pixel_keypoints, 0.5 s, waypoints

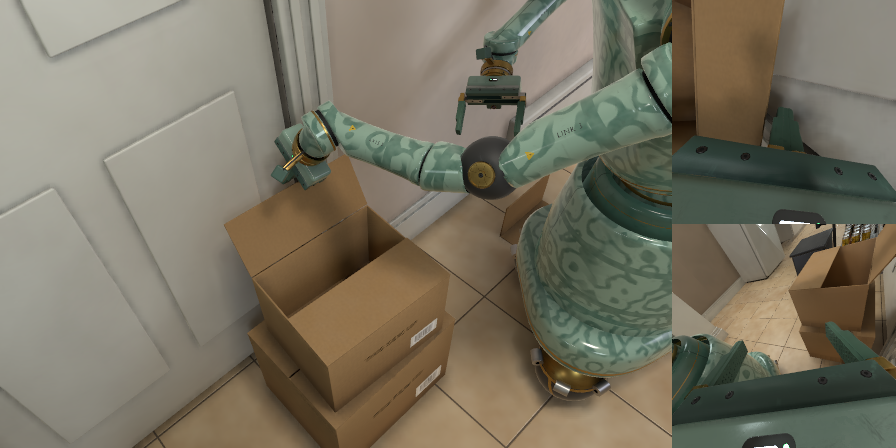R 324 -204 1180, -23 92 -31, -92 -9 39, 110. L -102 -95 1119, -41 32 85, -53 -84 6, 0. Camera 1359, -7 -65 -75

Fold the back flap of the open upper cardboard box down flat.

R657286500 L486406471461440472466453472
